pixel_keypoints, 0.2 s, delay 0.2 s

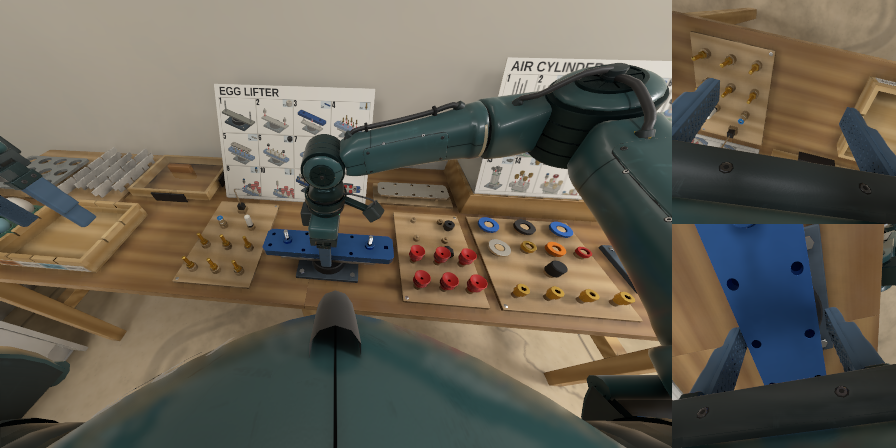R -16 46 484, 0 65 76, -10 75 -65, 72. L -415 -10 325, 16 63 76, -98 0 21, 110. Base. Head 0 49. Camera 455, 0 -66 -75

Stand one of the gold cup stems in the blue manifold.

R490471500 L216404788269480727310502690 B500500500
